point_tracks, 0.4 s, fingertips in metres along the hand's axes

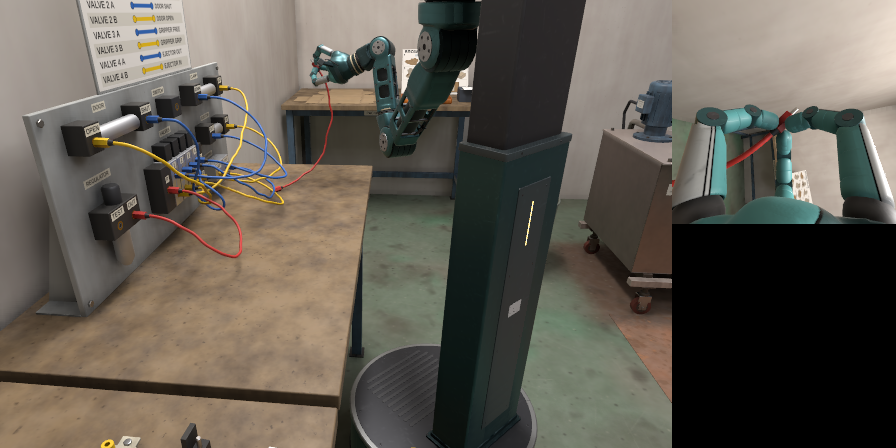R -65 -500 1460, -70 -28 65, 48 -86 15, 12, tips 0 -16 135, 9 5 134, -14 8 135. Base. Camera 1290, -2 -91 -42
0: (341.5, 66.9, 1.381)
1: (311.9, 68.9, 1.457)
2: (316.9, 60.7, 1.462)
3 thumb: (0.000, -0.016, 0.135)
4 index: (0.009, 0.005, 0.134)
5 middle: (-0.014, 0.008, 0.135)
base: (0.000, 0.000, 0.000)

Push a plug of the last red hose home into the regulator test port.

0: (341.4, 66.9, 1.381)
1: (312.8, 67.4, 1.458)
2: (315.9, 62.3, 1.461)
3 thumb: (0.000, -0.010, 0.132)
4 index: (0.009, 0.006, 0.134)
5 middle: (-0.007, 0.002, 0.128)
base: (-0.090, 0.000, 0.012)
